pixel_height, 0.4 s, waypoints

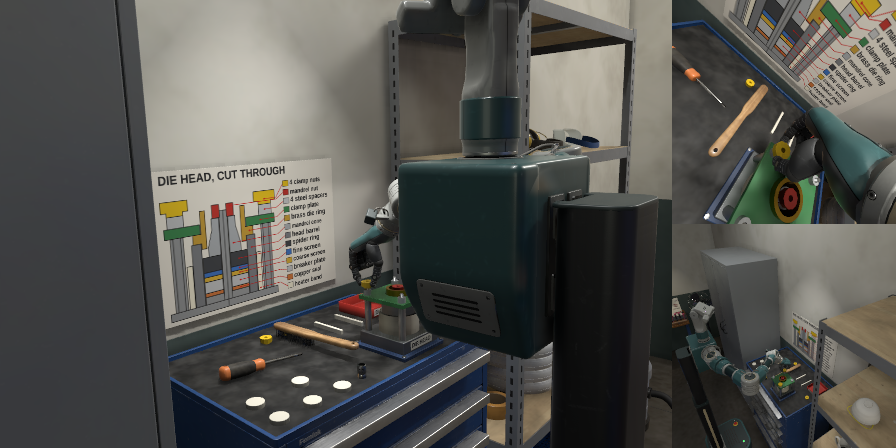R 59 337 1219, 2 100 0, -76 1 65, 11, tips 14 29 124, 15 66 125, 7 45 63, -10 43 56, -22 42 51. Base. Camera 496, -1 16 99, 100 4 0

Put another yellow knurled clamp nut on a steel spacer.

R366280158500593499489t503522492i503479493m500500500r500500500l500500500 B500500500
